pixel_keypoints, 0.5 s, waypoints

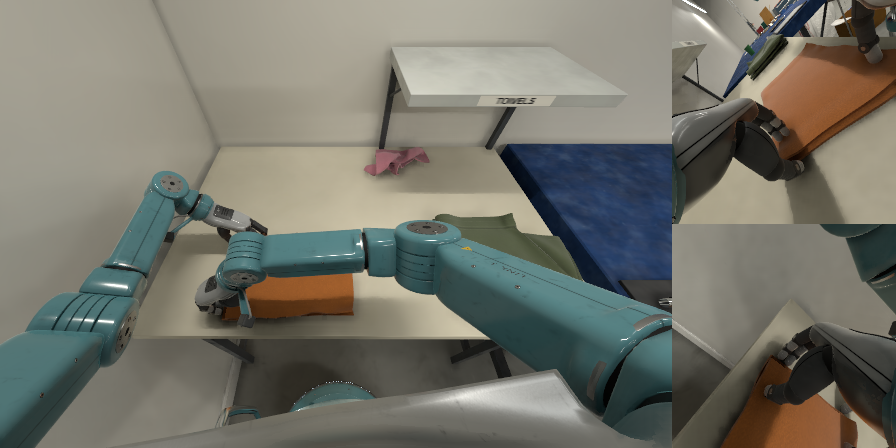R -236 190 539, 6 61 79, -100 2 6, 46, tips 15 16 124, 21 77 125, 4 77 125. L -236 52 646, 11 61 78, -99 9 7, 46, tips 15 -16 124, 21 -77 126, 4 -78 125. Base. Head -8 52. Camera 560, 0 -61 -79

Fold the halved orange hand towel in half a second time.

R369592504405624504389625502t501517498i500489499m500494498 L392486503408529501420527503t501480497i500513498m500507498 B500500500
